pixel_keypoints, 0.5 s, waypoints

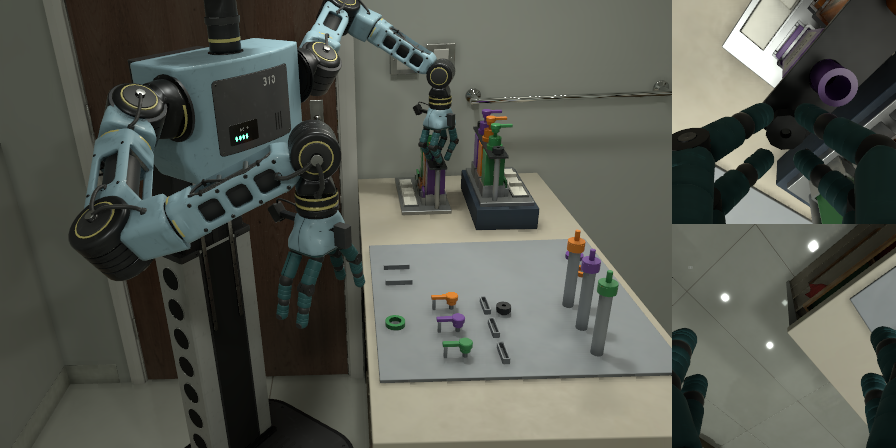R -20 102 896, 4 90 43, 63 -36 69, 112, tips 19 -66 131, 19 66 131, -19 66 131, -19 -66 131. L 277 -186 1663, 4 90 43, 78 -30 55, 13, tips 19 15 131, 19 -15 131, -19 -15 131, -19 15 131. Base. Camera 720, -4 -90 -43

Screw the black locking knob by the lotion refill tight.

R481492500455633500513575500 L602331499601393500601398498t500500499i500500500m500500500r500500500 B500500500
